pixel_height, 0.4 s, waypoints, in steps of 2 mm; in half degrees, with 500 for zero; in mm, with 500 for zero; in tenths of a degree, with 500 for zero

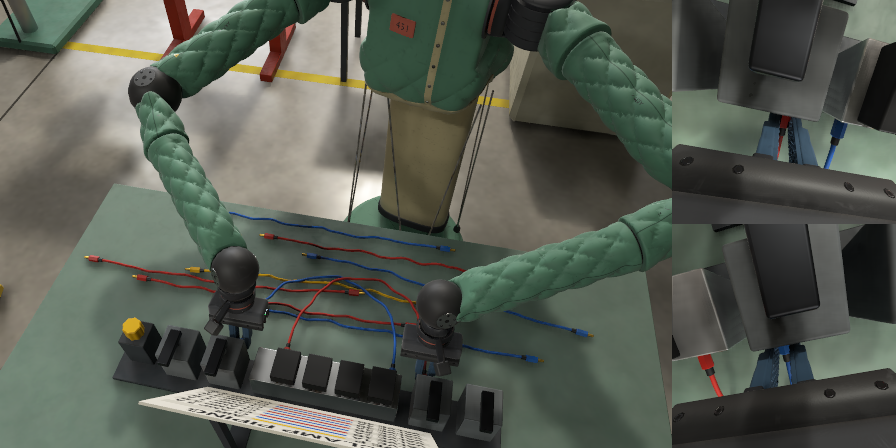R -198 1073 509, -5 97 -24, -98 0 20, 13. L 181 1075 434, -5 97 -25, -98 1 20, 12. Base. Camera 1991, 0 79 61, 100 0 0

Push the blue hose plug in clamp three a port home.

R241339459499500500487 L423374458501500500488 B500500500
